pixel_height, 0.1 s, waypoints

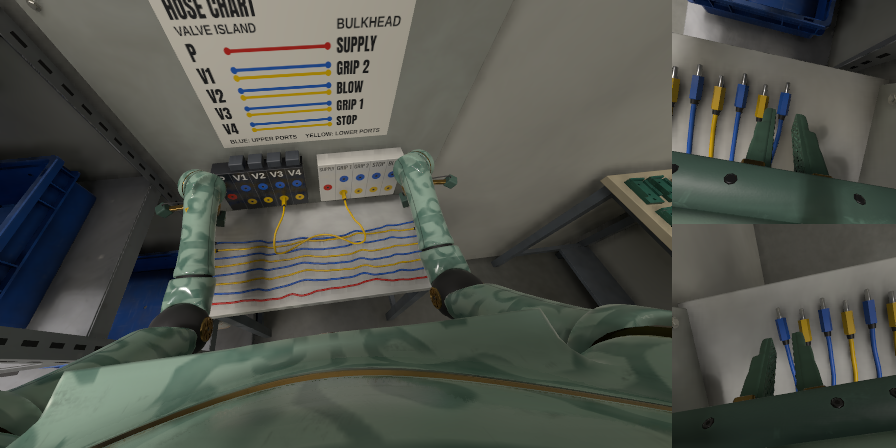R 260 572 406, 37 93 5, 16 -1 -99, 18. L -375 572 325, -38 93 -4, -10 0 99, 18. Base. Camera 635, 0 84 54, 100 0 0

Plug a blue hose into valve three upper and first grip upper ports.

R420212054500504500500 L205235054500496500500 B500500500
